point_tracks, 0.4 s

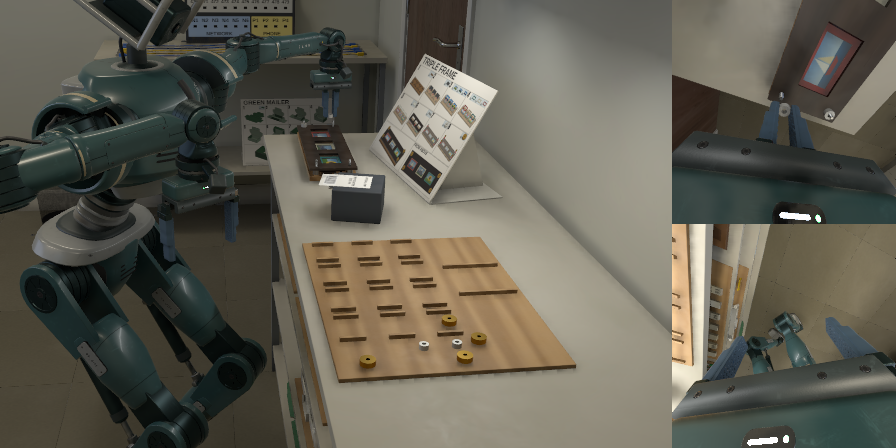R -224 32 1377, -3 92 39, -74 24 -63, 110. L -17 -321 2389, -3 92 39, -96 9 -27, 15. Base. Camera 1513, 3 -92 -39
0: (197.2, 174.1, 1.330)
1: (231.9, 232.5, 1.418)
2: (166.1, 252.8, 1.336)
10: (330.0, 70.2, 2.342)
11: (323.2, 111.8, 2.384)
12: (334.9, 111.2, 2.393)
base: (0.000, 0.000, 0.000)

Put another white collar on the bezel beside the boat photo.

10: (333.5, 72.7, 2.335)
11: (327.7, 114.4, 2.379)
12: (337.1, 113.9, 2.386)
